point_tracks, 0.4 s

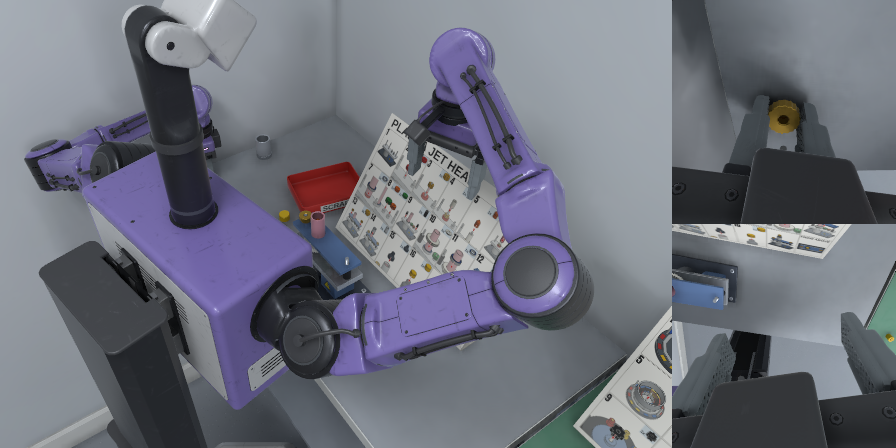R 173 -75 982, 0 72 70, 83 39 -40, 94. L -330 -132 1562, 0 72 69, 38 64 -66, 27. Base. Camera 1014, 0 -72 -70
0: (452.9, 113.0, 0.898)
1: (411.6, 163.5, 1.005)
2: (475.5, 189.1, 0.959)
10: (198.5, 132.8, 1.478)
11: (207.9, 176.9, 1.546)
12: (203.5, 166.1, 1.577)
base: (0.000, 0.000, 0.000)

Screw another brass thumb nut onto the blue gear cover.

0: (453.0, 113.1, 0.898)
1: (411.6, 163.5, 1.005)
2: (475.6, 189.2, 0.959)
10: (209.4, 127.6, 1.411)
11: (218.7, 170.3, 1.489)
12: (214.3, 166.0, 1.501)
